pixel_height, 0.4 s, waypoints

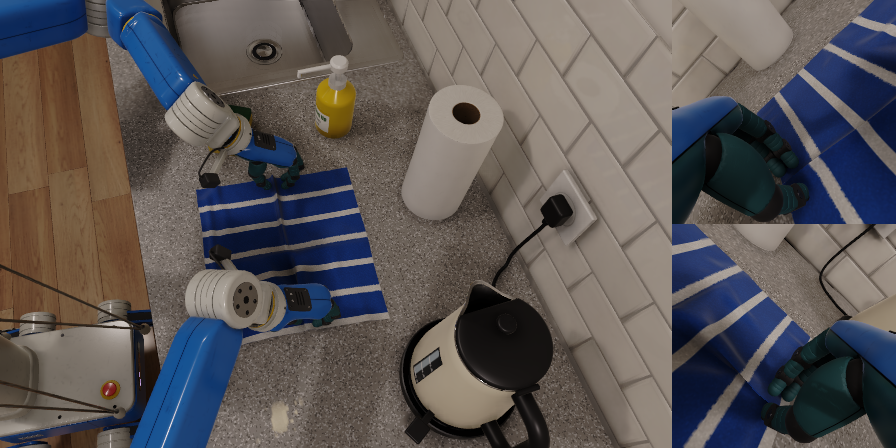R 6 814 264, 1 100 1, 97 -1 23, 10, tips 16 35 123, 21 57 124, 4 64 125. L -53 814 514, 1 100 0, -97 1 -23, 17, tips 15 -31 124, 21 -62 124, 4 -64 125. Base. Camera 829, 6 88 47, 100 -7 0

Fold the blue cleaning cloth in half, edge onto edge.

R304317013500500500494t500503500i500498500m500497500 L275182013500500500483t501488497i499509498m500505498 B500500500
